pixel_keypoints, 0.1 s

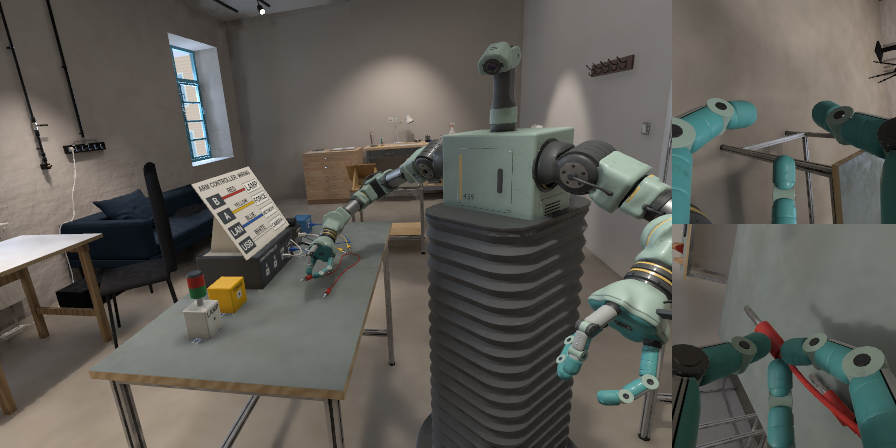R -76 163 1214, -28 69 -66, 39 71 58, 8, tips 0 -20 146, 9 1 142, -8 1 142. L 327 202 503, -67 74 -12, -63 -64 -43, 46, tips 0 31 147, 26 -15 146, -27 -15 146. Base. Camera 546, -9 -96 -27

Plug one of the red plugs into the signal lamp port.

R486536481469566476471573468t500500501i490500495m510500495 L795623500t500500500i499500500m500500500
